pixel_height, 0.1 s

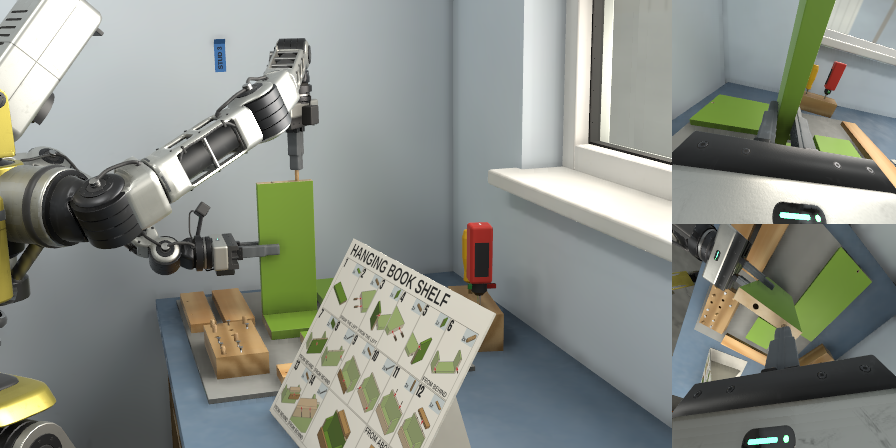R -85 288 1830, 0 100 0, 45 0 90, 0. L -138 453 1818, 98 1 22, 22 0 -98, 18. Base. Camera 613, -1 22 98, 100 3 0

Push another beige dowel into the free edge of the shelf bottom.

R296172307500500500500 L271248157499500501482
